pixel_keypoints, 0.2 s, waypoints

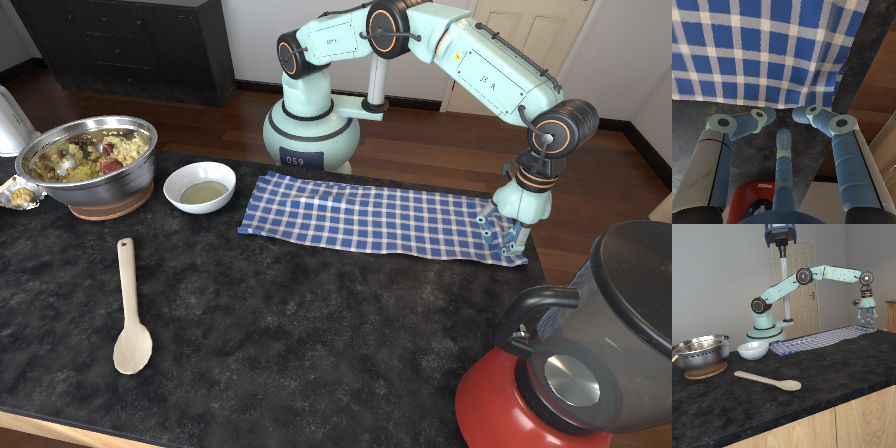R 334 35 678, -2 71 71, 85 38 -36, 23, tips 0 -19 147, 17 10 147, -17 10 147. Camera 570, 3 -69 -72

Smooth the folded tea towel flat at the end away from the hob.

R665435500633498501653511499i500500500m499500500
